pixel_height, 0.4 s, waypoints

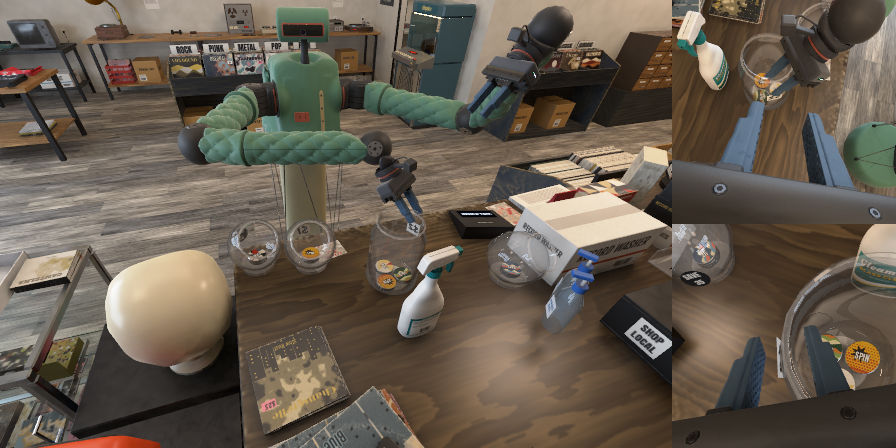R 219 505 664, 55 75 -37, -60 5 -80, 34. L 344 245 736, -60 75 -28, -36 5 93, 34. Camera 717, 1 63 77, 100 -1 0

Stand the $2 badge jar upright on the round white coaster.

R406202240500500500500 L479109471500500500500
